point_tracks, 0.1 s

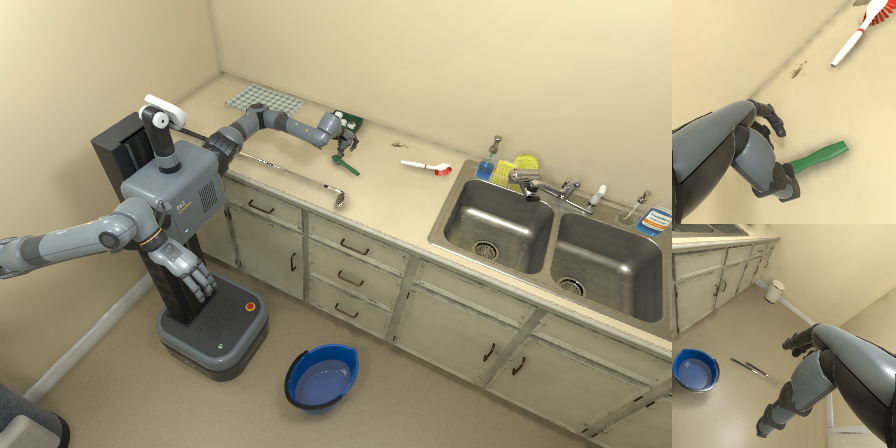R -369 139 1071, -2 65 76, 87 39 -31, 96, tips 17 -13 122, 29 106 123, 6 107 125, -18 107 121. L 42 -294 1725, -4 66 75, -57 60 -57, 24, tips 17 -19 108, 26 -74 109, 6 -44 75, -13 -40 67. Camera 2076, 5 -66 -75
0: (179.4, 248.8, 0.979)
1: (175.1, 267.4, 1.089)
2: (209.2, 286.8, 1.052)
3: (0.017, -0.013, 0.122)
4: (0.029, 0.106, 0.123)
5: (0.006, 0.107, 0.125)
6: (-0.018, 0.107, 0.121)
10: (347.0, 128.2, 1.635)
11: (342.2, 155.0, 1.712)
12: (348.0, 149.7, 1.737)
13: (0.017, -0.019, 0.108)
14: (0.026, -0.074, 0.109)
15: (0.006, -0.044, 0.075)
16: (-0.013, -0.040, 0.067)

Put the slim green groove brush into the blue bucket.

0: (179.4, 248.8, 0.980)
1: (175.1, 267.4, 1.089)
2: (209.2, 286.8, 1.052)
4: (0.029, 0.106, 0.124)
10: (346.6, 133.5, 1.654)
11: (341.8, 159.7, 1.731)
12: (347.7, 154.4, 1.756)
14: (0.027, -0.074, 0.109)
15: (0.006, -0.044, 0.076)
16: (-0.013, -0.040, 0.068)
